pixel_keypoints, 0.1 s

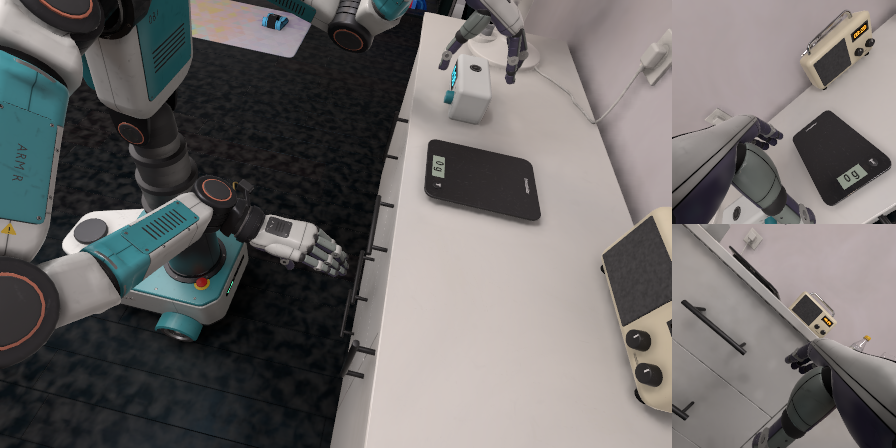R -38 71 712, 36 65 67, 92 -12 -38, 93, tips 15 -10 122, 21 103 119, 4 105 123, -12 105 119, -28 101 99. L 242 -262 641, -11 61 79, -97 -23 4, 93, tips 15 10 122, 21 -103 119, 4 -105 123, -13 -106 119, -28 -101 98. Camera 738, 11 -61 -79

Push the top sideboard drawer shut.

done
